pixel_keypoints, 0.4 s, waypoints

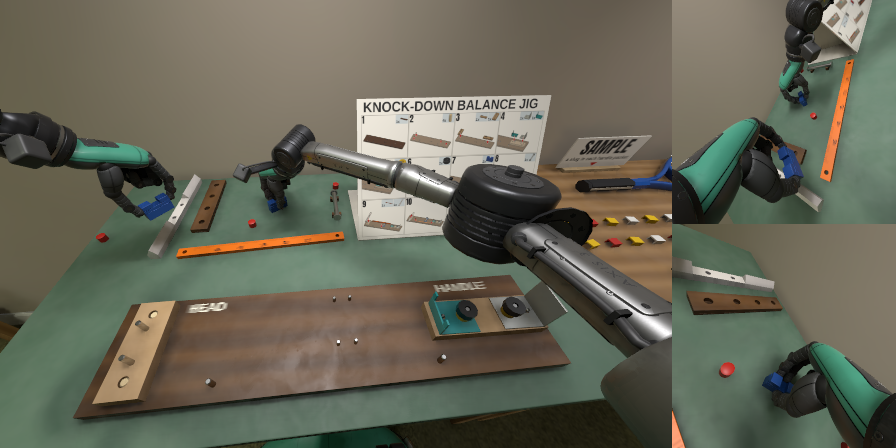R -154 -59 629, -1 69 72, -63 -57 53, 17, tips 15 31 125, 23 63 125, 6 64 125, -10 40 66, -21 39 59. L -343 -43 453, -1 70 72, -57 58 -58, 28, tips 16 -17 124, 16 -75 125, 6 -45 63, -10 -43 56, -22 -42 51. Base. Head -5 38. Camera 436, 1 -70 -72

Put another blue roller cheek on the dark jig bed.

R432405500442467507439461493t501513496i499493498m500495498r500501498l500501498 L277375500309472510327458490t501487498i501513498m500500501r499501500l501501500
